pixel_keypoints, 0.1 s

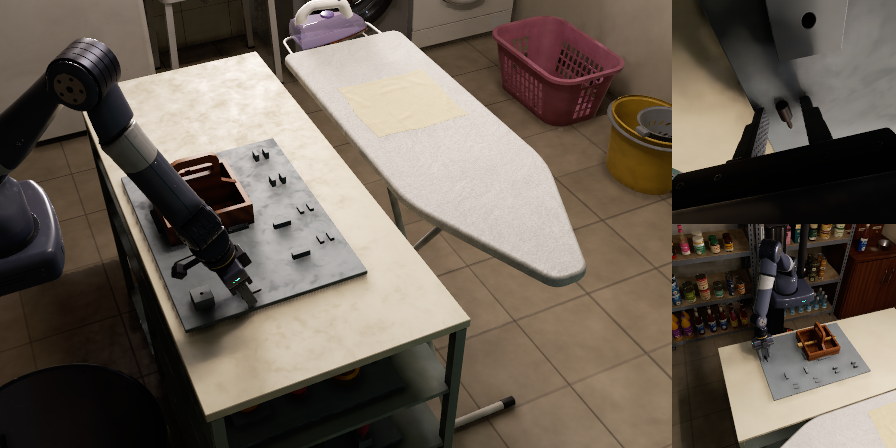R -184 140 1664, 31 61 73, -51 -54 67, 38. Base. Camera 1198, -2 -77 -64

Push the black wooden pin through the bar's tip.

R385552500412606507407598492 B500500500
